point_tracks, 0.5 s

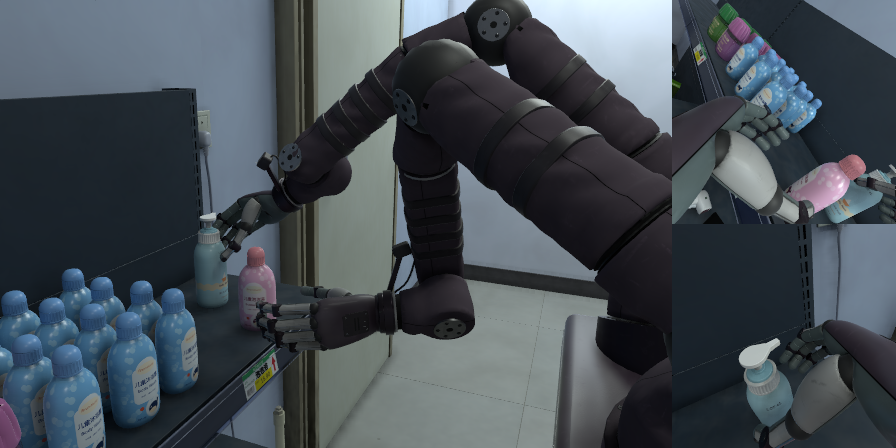R -218 43 1041, -63 77 -11, -45 -24 86, 81, tips 15 -6 139, 21 90 140, 4 90 140, -12 91 136, -27 93 121. L -78 120 884, -76 -5 65, 64 -20 74, 80, tips 15 6 140, 21 -90 141, 4 -89 141, -13 -90 136, -27 -93 121. Camera 1353, 0 -96 -27
0: (259.6, 196.8, 1.054)
1: (225.3, 253.9, 0.997)
2: (210.6, 238.6, 1.084)
3: (0.015, -0.006, 0.139)
4: (0.021, 0.090, 0.140)
5: (0.004, 0.090, 0.140)
6: (-0.012, 0.091, 0.136)
7: (-0.027, 0.093, 0.121)
10: (344.0, 310.5, 0.807)
11: (307.1, 289.8, 0.922)
12: (261.9, 308.9, 0.847)
13: (0.015, 0.006, 0.140)
14: (0.021, -0.090, 0.141)
15: (0.004, -0.089, 0.141)
16: (-0.013, -0.090, 0.136)
17: (-0.027, -0.093, 0.121)

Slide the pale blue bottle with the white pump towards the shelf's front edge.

0: (253.2, 204.4, 1.052)
1: (218.4, 262.1, 0.995)
2: (204.2, 246.0, 1.082)
5: (0.004, 0.091, 0.140)
10: (350.1, 322.7, 0.690)
11: (318.9, 303.5, 0.813)
12: (261.8, 324.1, 0.747)
14: (0.021, -0.089, 0.141)
16: (-0.013, -0.089, 0.136)
17: (-0.027, -0.092, 0.120)
